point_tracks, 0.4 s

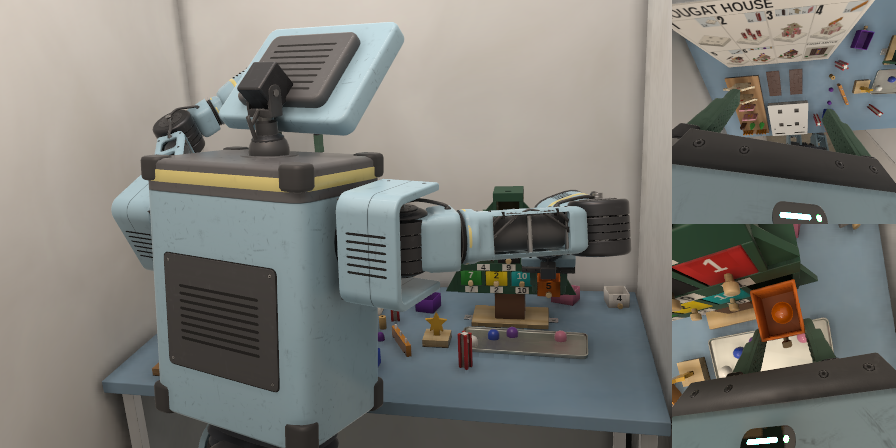R 480 143 1636, 21 71 67, 96 0 -30, 49. L -91 -164 1811, 8 96 28, 83 9 -55, 110. Base. Camera 765, -8 -96 -28
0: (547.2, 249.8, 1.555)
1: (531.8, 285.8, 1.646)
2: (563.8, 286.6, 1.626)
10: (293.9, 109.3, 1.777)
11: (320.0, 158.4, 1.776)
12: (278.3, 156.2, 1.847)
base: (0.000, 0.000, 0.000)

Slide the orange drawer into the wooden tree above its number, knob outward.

0: (547.2, 248.7, 1.567)
1: (532.8, 284.8, 1.656)
2: (562.4, 285.7, 1.637)
10: (294.0, 109.4, 1.778)
11: (320.0, 158.5, 1.776)
12: (278.3, 156.3, 1.847)
